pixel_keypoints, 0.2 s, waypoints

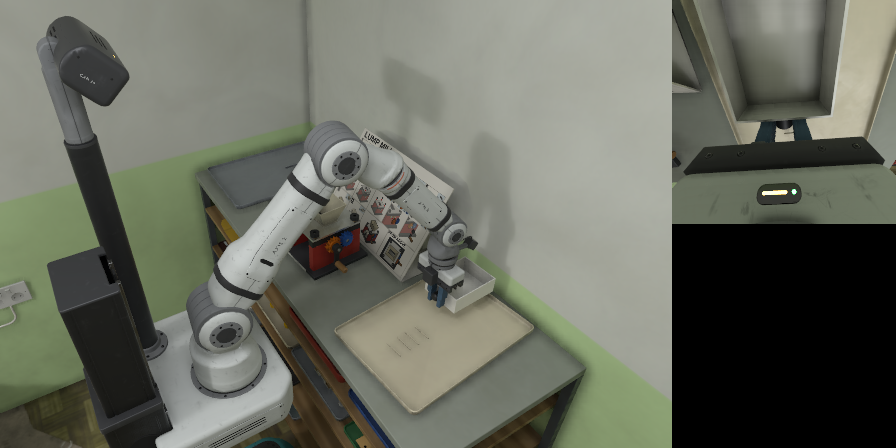R 252 188 1320, 0 80 59, 58 48 -66, 21. Base. Camera 1018, 0 -80 -60

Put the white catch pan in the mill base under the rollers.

R604555499596606494601613505 B501500500
